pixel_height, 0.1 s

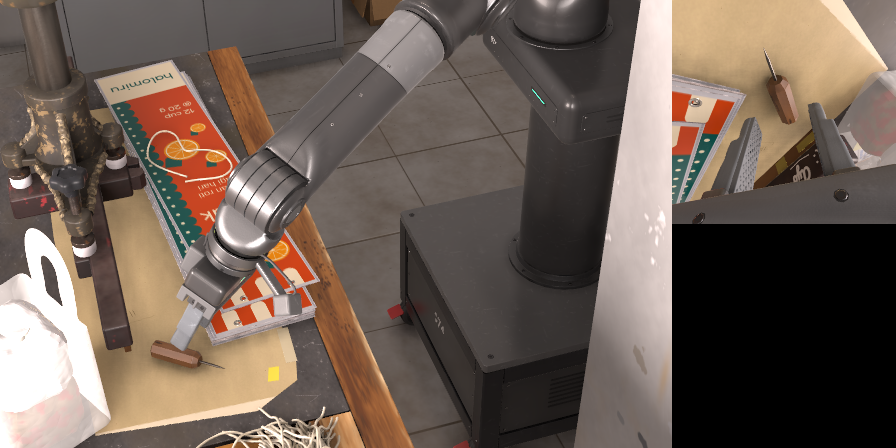R -207 938 956, -46 89 -1, -37 -21 -90, 44. Camera 996, -2 63 77, 100 4 0

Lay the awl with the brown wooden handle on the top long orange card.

R186336040501500501500
